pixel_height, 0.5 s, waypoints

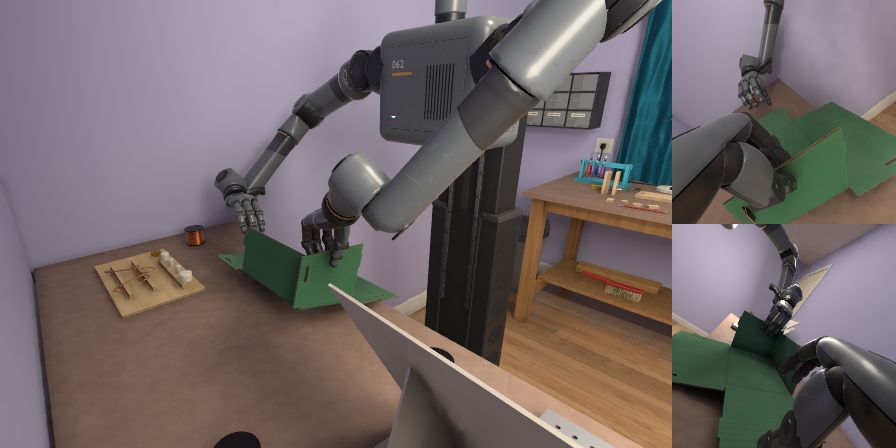R -218 348 923, 27 80 -53, 32 -59 -74, 72, tips 16 2 123, 28 91 125, 6 91 125, -17 91 121. L -17 307 667, 0 99 14, 57 12 -81, 0, tips 18 -39 122, 24 -53 124, 6 -52 124, -13 -50 120. Base. Camera 445, -1 34 94, 100 2 0

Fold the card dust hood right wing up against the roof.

R244241078492484493499t500500500i500500500m500500500r500499500 L330257138500500500500t505468483i499518491m500508496r501504498 B500500500
